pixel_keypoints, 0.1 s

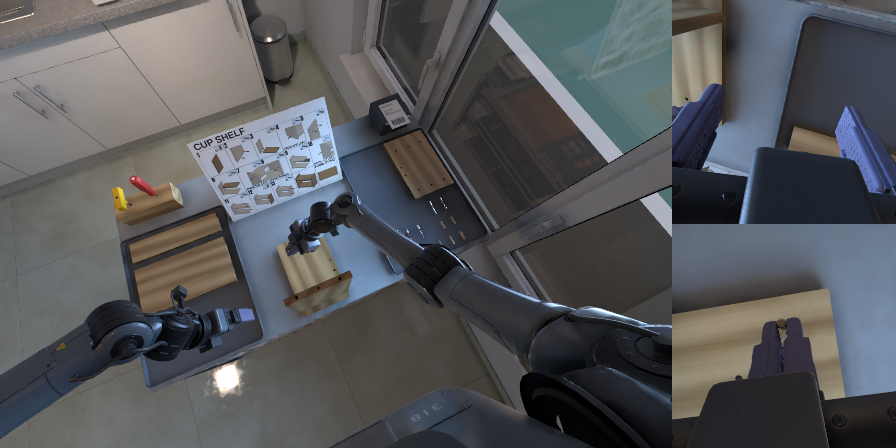R -142 83 923, -52 48 71, -41 -86 29, 6. L -258 244 706, 19 24 95, -90 43 7, 94. Base. Camera 958, 0 -33 -94

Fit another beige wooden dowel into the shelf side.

R472513512455542512453535509 L363655500 B500500500
